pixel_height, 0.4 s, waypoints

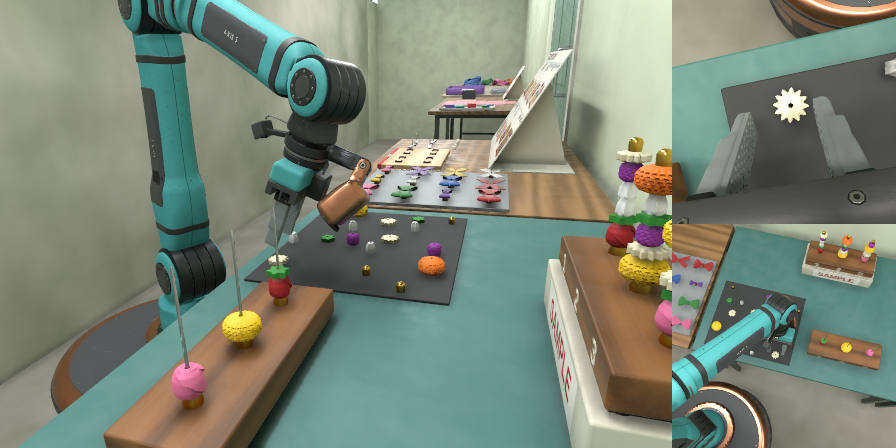R -94 239 678, -36 93 11, 30 0 95, 43. Camera 301, -1 32 95, 100 4 0

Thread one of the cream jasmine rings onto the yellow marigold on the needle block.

R277250027500500500500
